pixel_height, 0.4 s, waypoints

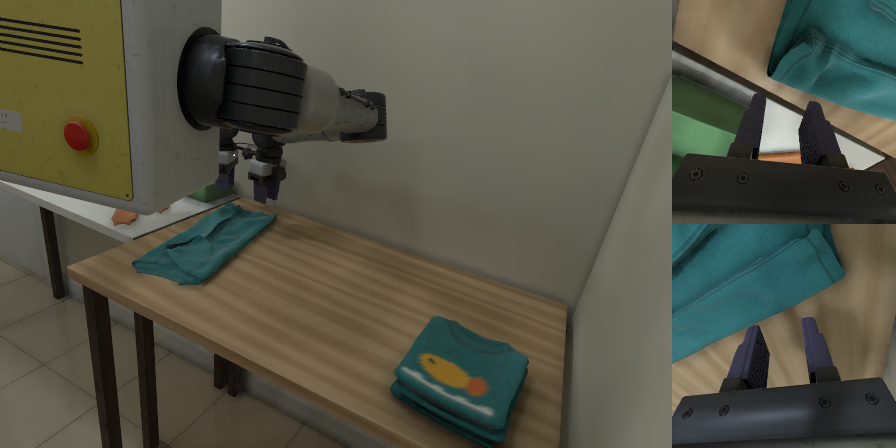R -141 438 1147, -1 100 -1, 58 1 81, 34. L -275 448 1240, 4 100 -2, -9 -2 -100, 34. Base. Camera 533, 5 40 92, 99 -12 0

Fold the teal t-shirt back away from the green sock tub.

R270203050496463503500 L230193051494523506500 B500500500
